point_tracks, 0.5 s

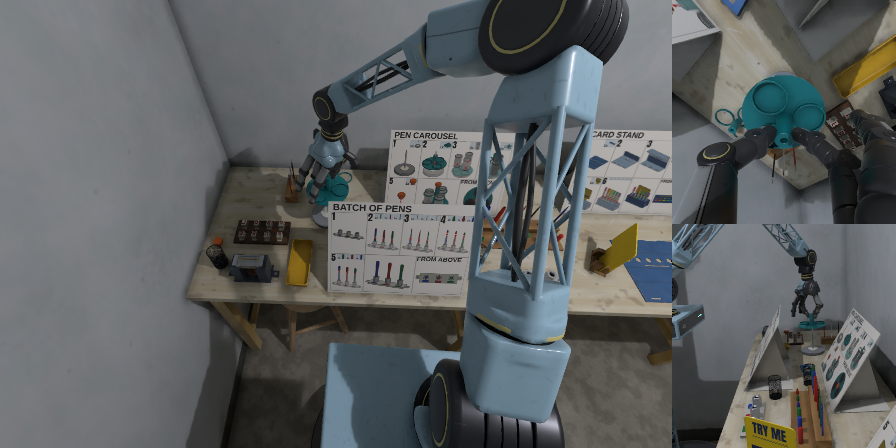R -27 -150 967, -9 52 85, -70 57 -43, 17, tips 0 -21 175, 30 94 176, 0 19 177, -30 94 176. Camera 898, 0 -59 -81
0: (329.2, 148.7, 0.866)
1: (330.6, 173.2, 0.975)
2: (322.5, 179.1, 0.959)
3: (0.000, -0.021, 0.175)
4: (0.030, 0.094, 0.176)
5: (0.000, 0.019, 0.177)
6: (-0.030, 0.094, 0.176)

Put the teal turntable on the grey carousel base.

0: (329.1, 152.1, 0.874)
1: (328.9, 177.2, 0.981)
2: (324.0, 180.7, 0.972)
3: (0.000, -0.009, 0.170)
5: (0.000, 0.001, 0.170)
